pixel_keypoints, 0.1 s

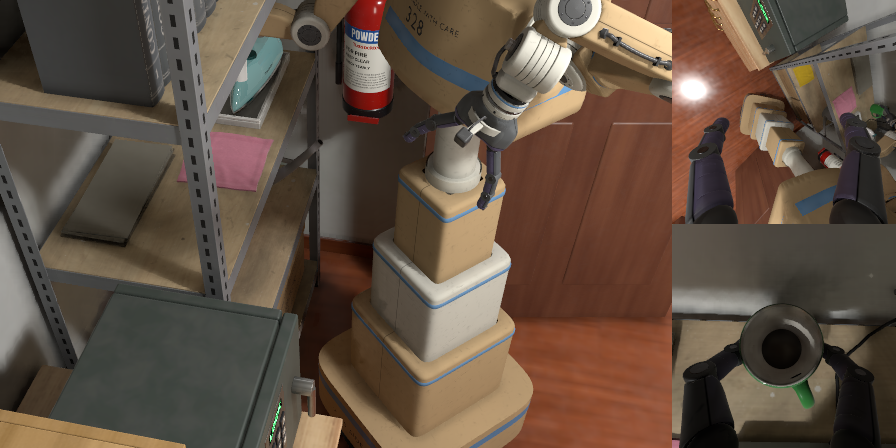R -454 -389 2039, -57 50 66, 20 -69 70, 70, tips 0 -46 146, 0 40 146. L 167 -84 1220, -38 53 76, -72 -68 12, 126, tips 0 75 146, 0 -74 147. Camera 2200, 1 -71 -70

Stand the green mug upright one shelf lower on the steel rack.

R340215490314274492325250488t500527496i500462489 L651340500574366500646464500
